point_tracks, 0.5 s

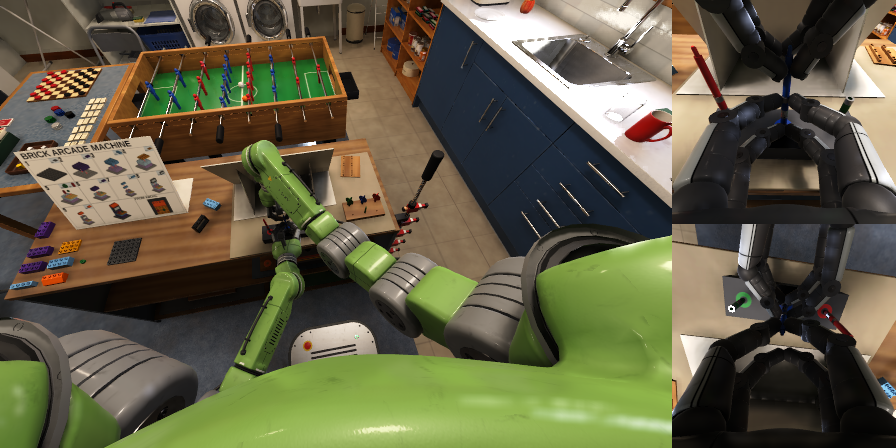R -186 -38 781, 0 50 87, -94 30 -17, 1, tips 19 -9 147, 18 8 146, -18 5 146, -18 -6 145. L -180 15 816, -18 -64 75, 98 -16 10, 4, tips 19 11 146, 18 -9 146, -18 -5 146, -18 8 146. Base. Camera 1548, 0 -49 -87
0: (273.4, 190.8, 0.676)
1: (284.4, 211.3, 0.782)
2: (278.6, 213.0, 0.779)
3: (0.019, -0.009, 0.147)
4: (0.018, 0.008, 0.146)
5: (-0.018, 0.005, 0.146)
6: (-0.018, -0.006, 0.145)
10: (286.1, 251.2, 0.726)
11: (288.9, 226.5, 0.817)
12: (282.2, 227.5, 0.815)
13: (0.019, 0.011, 0.146)
14: (0.018, -0.009, 0.146)
15: (-0.018, -0.005, 0.146)
16: (-0.018, 0.008, 0.146)
base: (0.000, 0.000, 0.000)

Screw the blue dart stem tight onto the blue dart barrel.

0: (280.0, 192.4, 0.675)
1: (288.8, 215.4, 0.775)
2: (285.6, 211.7, 0.783)
3: (0.019, -0.001, 0.143)
4: (0.018, -0.004, 0.141)
5: (-0.018, -0.004, 0.141)
6: (-0.018, 0.003, 0.141)
10: (286.0, 251.3, 0.726)
11: (288.2, 226.6, 0.817)
12: (282.7, 227.5, 0.815)
13: (0.019, 0.007, 0.144)
14: (0.018, -0.004, 0.144)
15: (-0.018, 0.001, 0.144)
16: (-0.018, 0.002, 0.144)
